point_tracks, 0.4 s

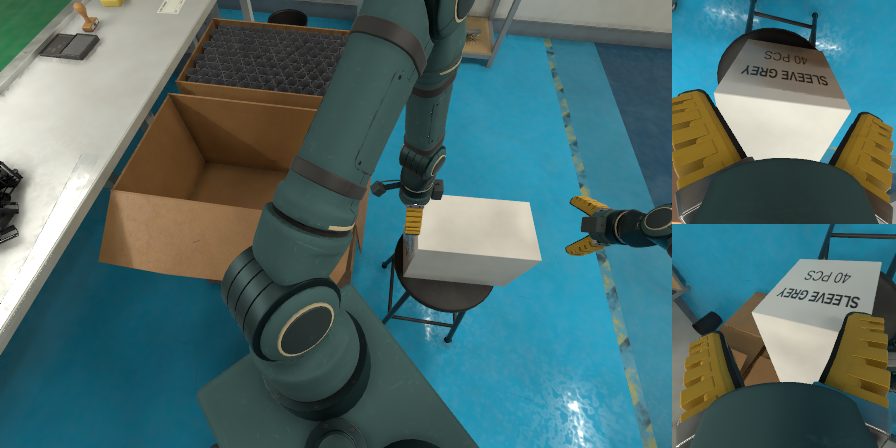R 550 4 748, -15 -2 99, -9 100 1, 77. L 184 -34 788, 10 49 87, 11 -87 48, 87. Camera 1388, 0 -48 -88
0: (628.1, 226.5, 0.629)
1: (575.8, 203.9, 0.748)
2: (571.8, 245.9, 0.748)
10: (416.6, 179.1, 0.684)
11: (410.8, 190.8, 0.813)
12: (410.8, 228.4, 0.763)

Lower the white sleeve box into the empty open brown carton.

0: (595.1, 231.5, 0.686)
1: (550.1, 223.1, 0.805)
2: (548.9, 234.7, 0.805)
10: (411.7, 196.2, 0.740)
11: (406.8, 204.6, 0.869)
12: (407.0, 240.5, 0.818)
